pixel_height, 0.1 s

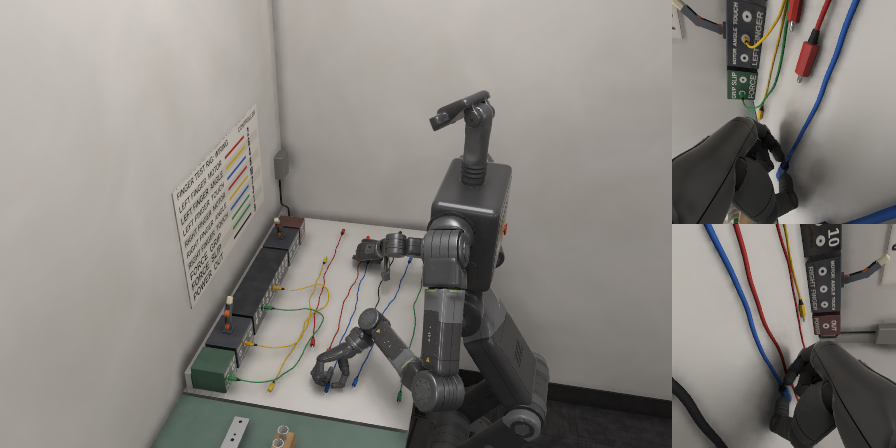R 100 1295 1844, 13 76 63, -97 -2 23, 6, tips 17 32 106, 18 63 108, 6 43 74, -10 40 66, -21 39 59. L -40 1295 1236, -16 76 -62, 97 2 -23, 7, tips 17 -31 106, 18 -62 108, 7 -43 75, -10 -40 66, -22 -39 59. Base. Camera 1296, -1 53 85, 100 1 0

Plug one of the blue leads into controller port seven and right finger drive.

R368261000500500499494t501504500i501495500m500500500r500500500l501500499 L326389000500500500494t501495500i501504500m500500500r500500500l500500500 B500500500
